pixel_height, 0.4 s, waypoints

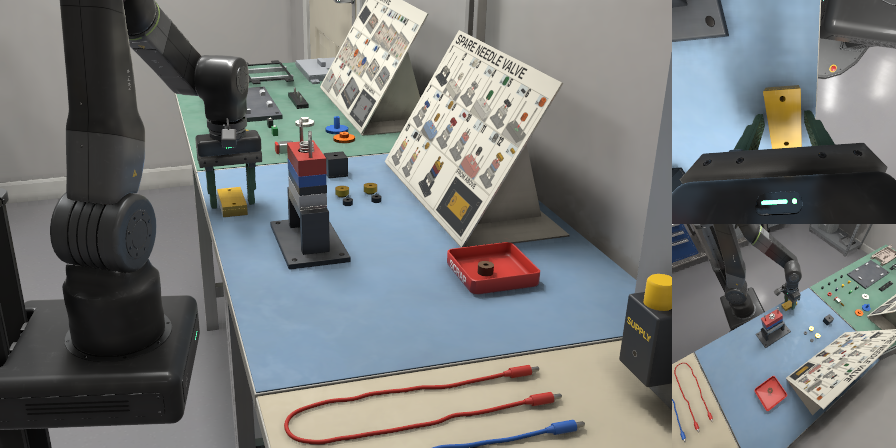R -196 583 1408, 0 100 0, -97 0 -24, 57. Base. Camera 598, -1 41 91, 100 1 0

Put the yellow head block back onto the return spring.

R231198015500500501494 B500499500
